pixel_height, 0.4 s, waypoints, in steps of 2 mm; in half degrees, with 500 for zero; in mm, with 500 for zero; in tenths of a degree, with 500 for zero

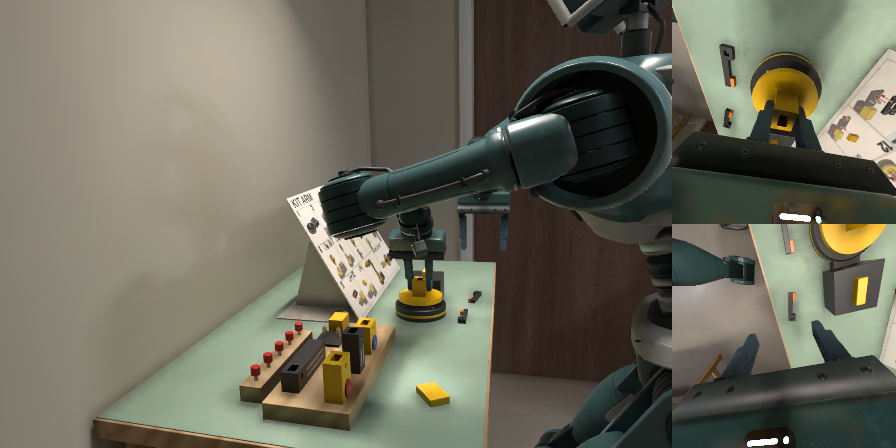R 318 274 1127, 0 100 0, -95 -1 31, 74. L 163 336 1055, 8 96 26, -95 0 31, 28. Base. Camera 1164, -1 18 98, 100 5 0

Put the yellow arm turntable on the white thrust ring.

R482243445 L419282414500500500518 B500500500
